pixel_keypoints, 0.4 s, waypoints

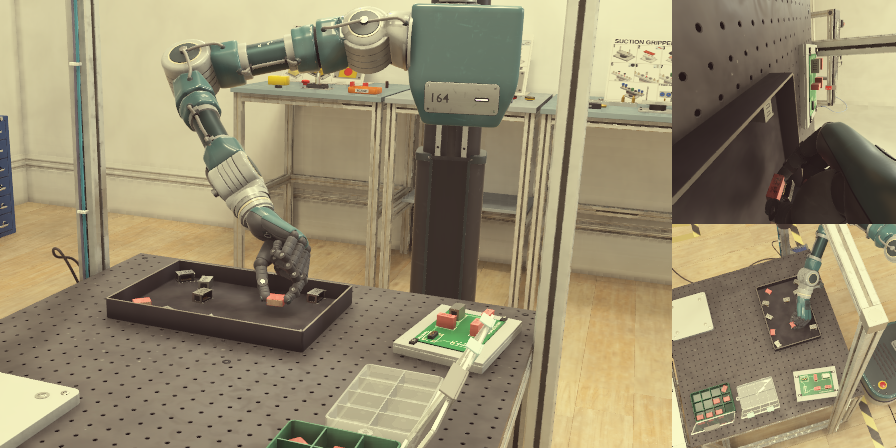R -89 108 1256, -15 86 -48, 98 8 -17, 10, tips 15 29 124, 15 63 125, 7 45 63, -10 43 56, -22 42 51. Base. Camera 1205, 3 -97 -26

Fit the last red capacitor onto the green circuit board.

R493474437476590467489593467t505538482i508463480m500500500r500499500l501499501 B500500500
